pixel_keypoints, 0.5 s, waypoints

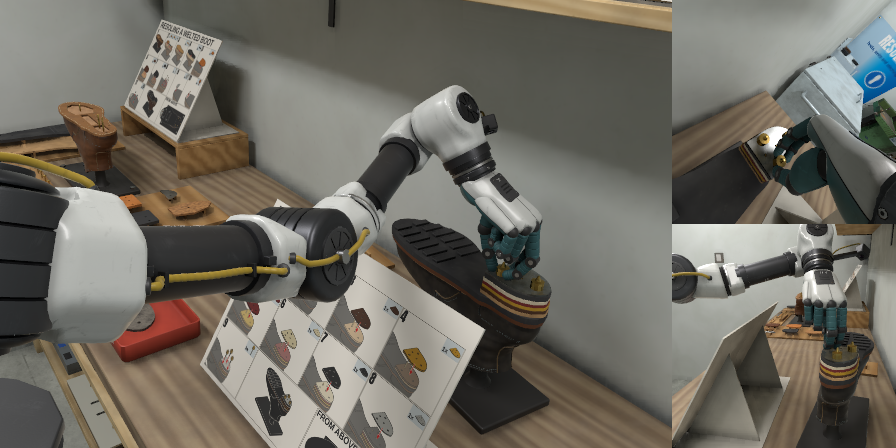R 235 60 857, -4 90 44, 81 29 -52, 10, tips 14 33 124, 24 58 125, 6 58 125, -10 42 56, -22 42 51. Base. Camera 658, 4 -90 -44

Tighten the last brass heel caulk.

R680444499653560492678564506t500498500i500503500m500503500r500500500l500500500 B500500500
